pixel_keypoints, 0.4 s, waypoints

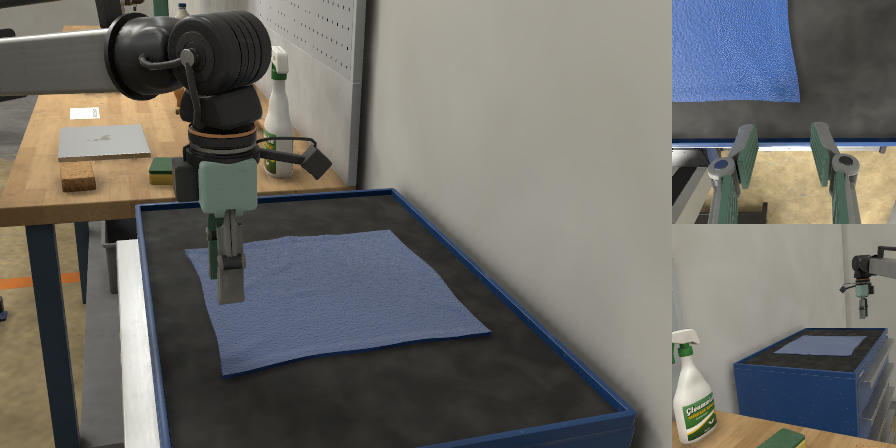R -113 54 730, -4 92 39, 31 38 -87, 45. Camera 1403, 4 -92 -38

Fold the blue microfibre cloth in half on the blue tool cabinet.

R394551541391679536401729539
